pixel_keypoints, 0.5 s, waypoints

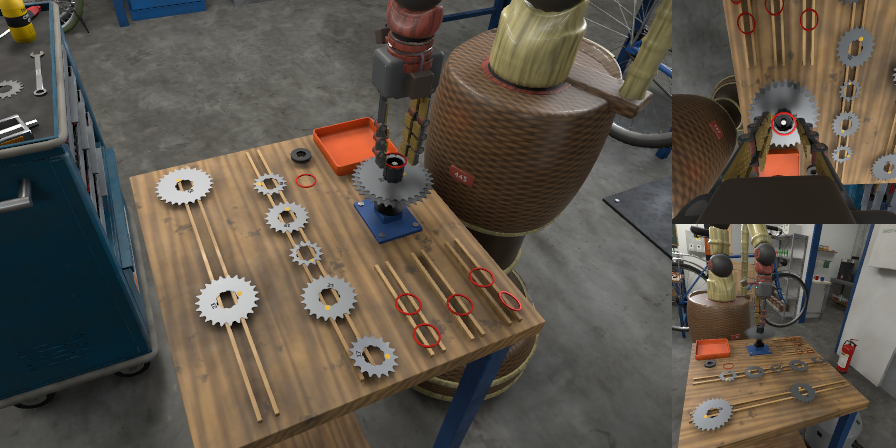R 99 -120 843, -2 70 71, -92 27 -30, 40. Base. Camera 668, 3 -70 -71

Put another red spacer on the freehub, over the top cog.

R566300506572390504543401507 B500500500
